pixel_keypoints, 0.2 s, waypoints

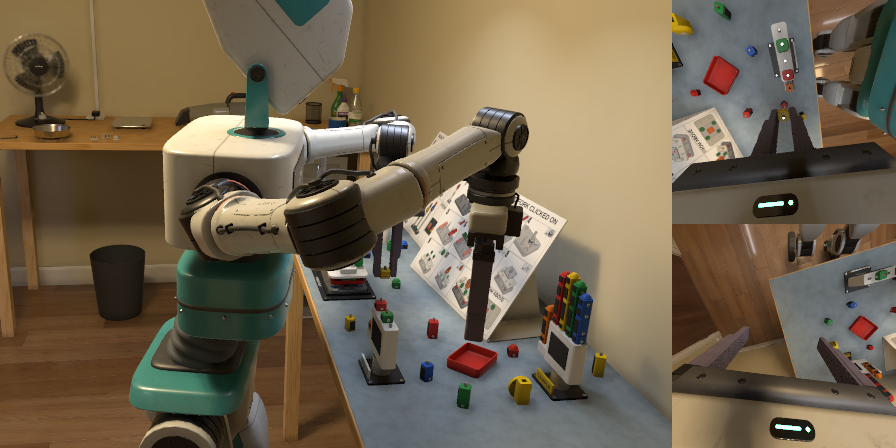R 202 124 1023, -5 95 32, 23 -30 93, 128. L 96 90 1408, -5 94 33, -99 0 -13, 21. Base. Camera 1553, 5 -95 -32

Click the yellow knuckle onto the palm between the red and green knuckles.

R648510500637661501641597501 L552502440542592442552592441 B500500500
